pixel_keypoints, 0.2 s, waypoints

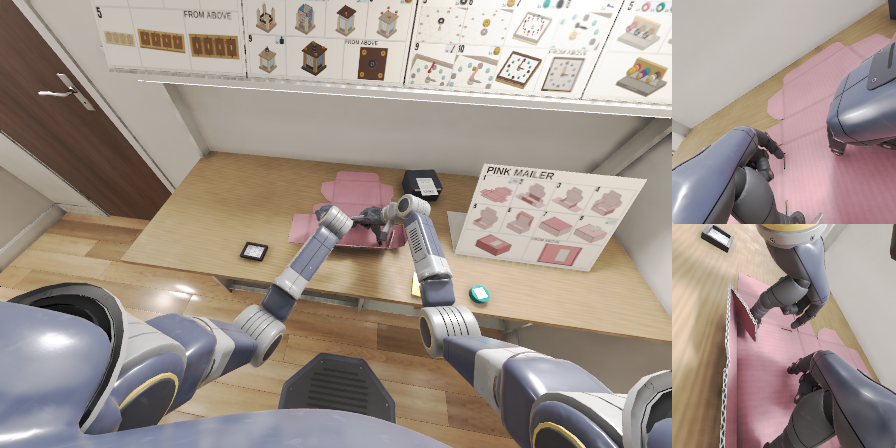R 109 34 818, 0 59 81, -78 -50 37, 72, tips 15 -13 123, 15 106 124, 6 43 74, -10 40 66, -21 39 59. L -10 11 812, -1 53 85, 19 83 -52, 46, tips 12 -5 122, 15 -89 124, 6 -43 74, -10 -41 66, -22 -39 60. Base. Camera 1472, 0 -59 -81

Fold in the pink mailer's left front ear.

R533483508538523510521507503t500504501i501502499m500501499r500500500l500500499 L491460493494502496491483490t503498499i500502499m500501500r500500500l500500500 B500500500
